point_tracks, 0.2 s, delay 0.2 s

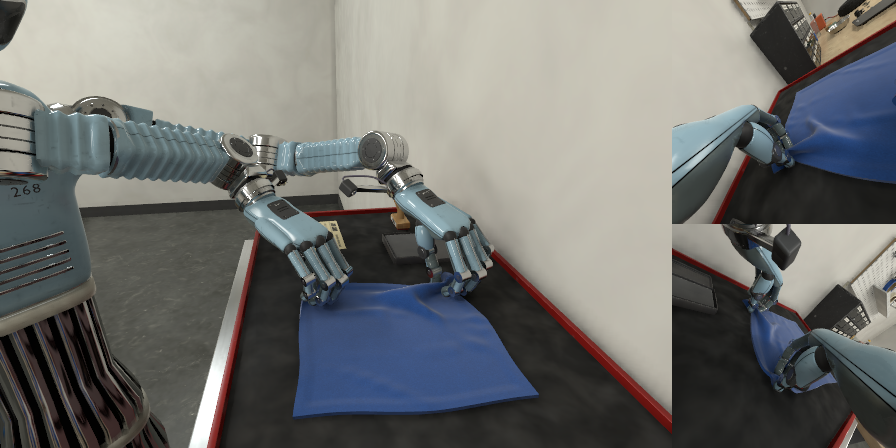R -28 100 610, 4 93 38, 78 21 -60, 10, tips 16 75 127, 25 102 127, 6 102 127, -11 102 123, -28 104 106. L 170 93 617, 4 93 37, -59 -28 76, 9, tips 16 -76 127, 25 -102 127, 6 -101 127, -11 -102 123, -28 -104 106. Camera 1305, -2 -92 -39
0: (312.7, 215.4, 0.565)
1: (310.1, 284.1, 0.619)
2: (324.5, 290.0, 0.601)
3: (0.016, 0.075, 0.127)
4: (0.025, 0.102, 0.127)
5: (0.006, 0.102, 0.127)
6: (-0.011, 0.102, 0.123)
7: (-0.028, 0.104, 0.106)
10: (447.9, 210.1, 0.573)
11: (435.5, 278.0, 0.628)
12: (450.3, 285.2, 0.606)
13: (0.016, -0.076, 0.127)
14: (0.025, -0.102, 0.127)
15: (0.006, -0.101, 0.127)
16: (-0.011, -0.102, 0.123)
17: (-0.028, -0.104, 0.106)

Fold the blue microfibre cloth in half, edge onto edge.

0: (316.0, 218.1, 0.562)
1: (315.4, 287.8, 0.613)
2: (325.0, 291.9, 0.601)
3: (0.016, 0.080, 0.126)
4: (0.025, 0.094, 0.127)
5: (0.006, 0.094, 0.127)
6: (-0.011, 0.094, 0.123)
7: (-0.028, 0.096, 0.106)
10: (447.6, 212.9, 0.570)
11: (437.2, 282.0, 0.622)
12: (447.3, 287.1, 0.607)
13: (0.016, -0.080, 0.126)
14: (0.025, -0.095, 0.127)
15: (0.006, -0.094, 0.127)
16: (-0.011, -0.094, 0.122)
17: (-0.028, -0.096, 0.106)
